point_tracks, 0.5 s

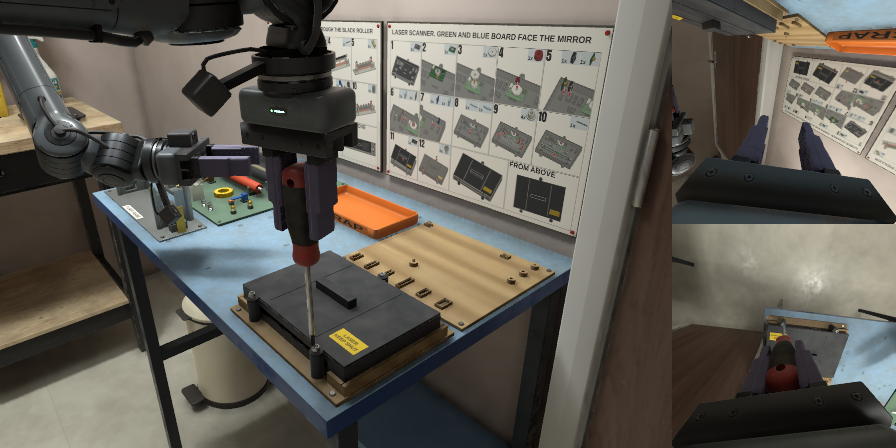R -31 -5 481, 3 91 42, -83 -21 52, 31. L -134 -96 762, 99 1 -12, 11 -42 90, 44. Base. Camera 385, -3 -91 -41
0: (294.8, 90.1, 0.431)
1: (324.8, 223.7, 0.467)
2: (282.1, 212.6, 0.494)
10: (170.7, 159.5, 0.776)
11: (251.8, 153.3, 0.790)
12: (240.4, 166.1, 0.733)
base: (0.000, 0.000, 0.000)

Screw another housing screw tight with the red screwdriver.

0: (297.7, 89.2, 0.430)
1: (315.3, 215.0, 0.484)
2: (296.6, 219.9, 0.475)
10: (171.2, 159.6, 0.776)
11: (252.3, 153.3, 0.790)
12: (240.9, 166.1, 0.733)
